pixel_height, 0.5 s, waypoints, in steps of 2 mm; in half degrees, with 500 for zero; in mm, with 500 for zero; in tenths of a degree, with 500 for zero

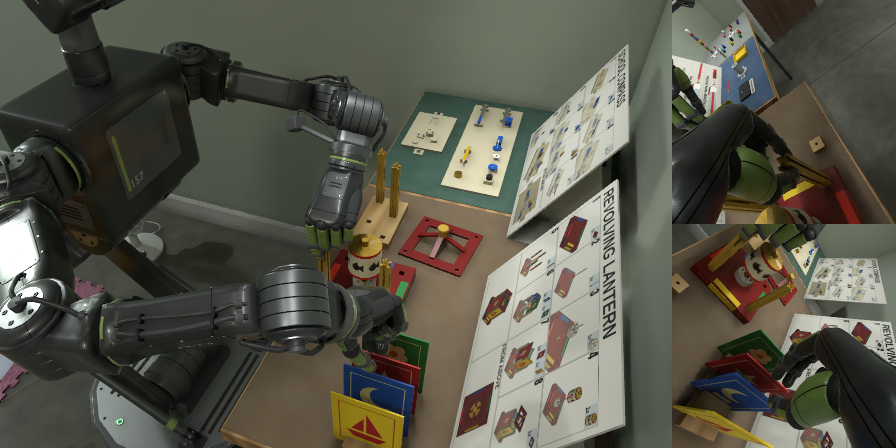R 33 589 427, 29 95 -12, 38 0 92, 14, tips 14 32 124, 23 62 125, 6 61 125, -10 40 66, -21 39 59. L -34 612 651, -4 100 -4, 36 5 93, 3, tips 15 -34 124, 17 -59 125, 7 -45 63, -10 -43 56, -22 -42 51. Base. Camera 1540, -2 65 76, 100 2 0

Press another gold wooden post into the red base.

R371353475500500500501t500500500i500500500m500500500r500500500l500500500 L322249463500500500497t502491497i500508497r500500500l500500500 B500500500
